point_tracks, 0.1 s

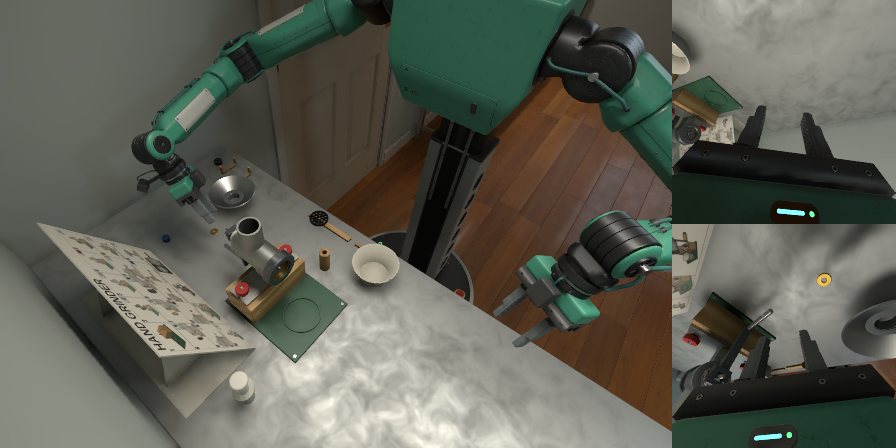R -322 -26 980, 44 71 55, -21 -51 83, 40. L 296 171 643, -44 69 58, 32 72 -62, 46. Base. Camera 864, 2 -63 -77
0: (178.2, 176.5, 0.914)
1: (208.8, 218.5, 0.955)
2: (210.2, 207.2, 1.005)
10: (566.9, 281.9, 0.574)
11: (522.8, 342.4, 0.623)
12: (499.2, 307.7, 0.663)
base: (0.000, 0.000, 0.000)

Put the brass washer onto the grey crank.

0: (184.0, 179.1, 0.923)
1: (210.9, 218.8, 0.988)
2: (204.4, 207.1, 1.028)
10: (567.0, 282.1, 0.573)
11: (522.8, 342.5, 0.623)
12: (499.3, 307.8, 0.663)
